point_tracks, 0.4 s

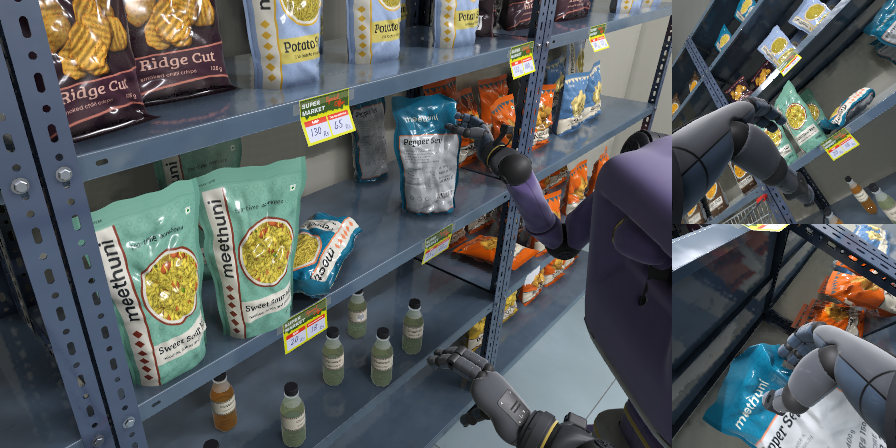R 289 -246 1311, -88 -39 25, 42 -42 80, 51, tips 17 7 105, 26 74 107, 7 74 107. L 171 240 777, -63 21 75, 42 90 9, 83, tips 17 11 104, 26 -92 107, 7 -92 107. Camera 1547, -1 -89 -46
0: (500.3, 139.8, 1.280)
1: (449.6, 126.4, 1.282)
2: (456.5, 118.5, 1.339)
3: (0.017, 0.007, 0.105)
4: (0.026, 0.074, 0.107)
5: (0.007, 0.074, 0.107)
10: (526.9, 390.1, 0.687)
11: (466.9, 419.1, 0.781)
12: (438.6, 357.3, 0.772)
13: (0.017, 0.011, 0.104)
14: (0.026, -0.092, 0.107)
15: (0.007, -0.092, 0.107)

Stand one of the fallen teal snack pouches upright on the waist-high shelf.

0: (499.5, 139.5, 1.283)
1: (448.8, 126.1, 1.285)
2: (455.8, 118.3, 1.342)
5: (0.007, 0.073, 0.106)
